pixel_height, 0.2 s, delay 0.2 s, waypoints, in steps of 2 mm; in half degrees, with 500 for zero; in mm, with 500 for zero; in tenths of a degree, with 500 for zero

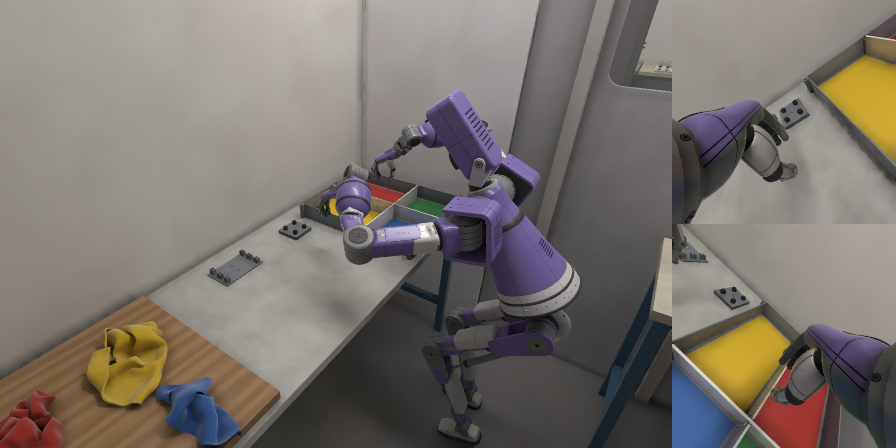R 185 765 1613, 0 100 0, -92 0 40, 39, tips 15 20 125, 21 74 126, 4 74 126, -13 75 122. L -26 796 1365, -1 100 0, 82 1 -57, 39, tips 15 -20 124, 21 -74 126, 4 -74 126, -13 -74 122. Base. Camera 1760, -1 52 85, 100 2 0

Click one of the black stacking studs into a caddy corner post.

R382177496500501500499t500500500i499500500m500500500r500498500 L332214481500500499499t500500500i500501500m500500500r500501500 B589482500
